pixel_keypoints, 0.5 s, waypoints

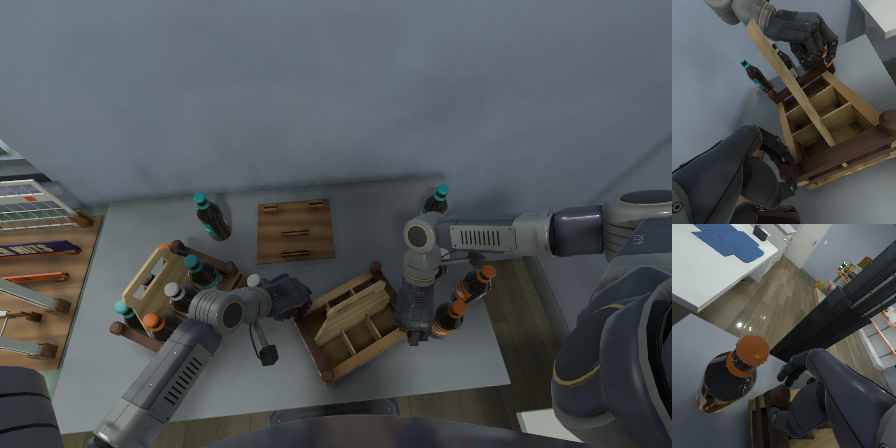R 174 217 732, 0 50 86, -9 86 -50, 38, tips 15 21 124, 24 73 125, 6 73 125, -10 40 66, -21 40 59. L -93 196 745, 0 50 87, -79 53 -30, 20, tips 14 -27 124, 24 -62 126, 6 -62 125, -10 -43 56, -22 -42 51. Base. Head -6 60. Camera 854, 0 -50 -87

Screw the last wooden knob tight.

R590623497577631493577661502t500505500i500490500m500492500r500500499l500500499 L451602499454632503462622496t501488497i499508498m500502499r500501500l501501501 B500500500 E500500
